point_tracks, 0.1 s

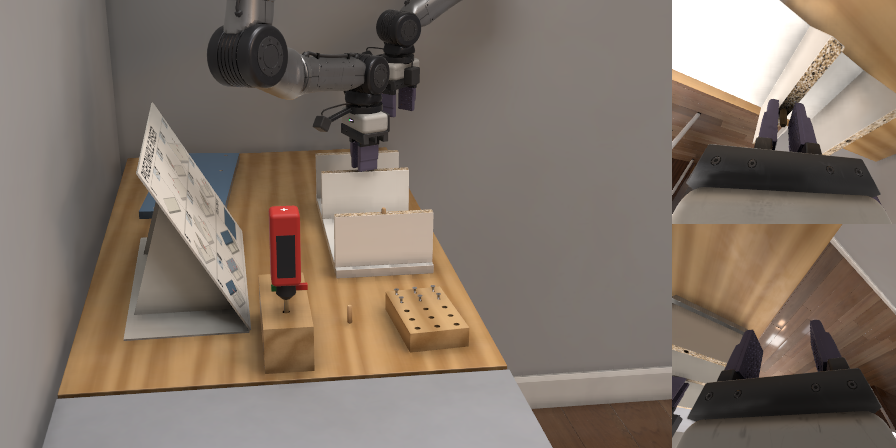R 134 -255 2173, 0 93 36, 62 -28 73, 60. L 55 -119 1914, 1 93 36, -44 -31 84, 16. Base. Camera 1477, -1 -93 -36
0: (397.1, 51.8, 2.130)
1: (385.4, 110.1, 2.144)
2: (406.5, 102.9, 2.202)
10: (363.1, 100.3, 1.871)
11: (359.0, 158.8, 1.929)
12: (367.8, 163.7, 1.899)
base: (0.000, 0.000, 0.000)

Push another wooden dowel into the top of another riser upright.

0: (397.1, 51.8, 2.130)
1: (385.3, 110.1, 2.144)
2: (406.5, 102.9, 2.202)
10: (363.1, 93.5, 1.867)
11: (358.9, 152.4, 1.925)
12: (367.8, 157.2, 1.894)
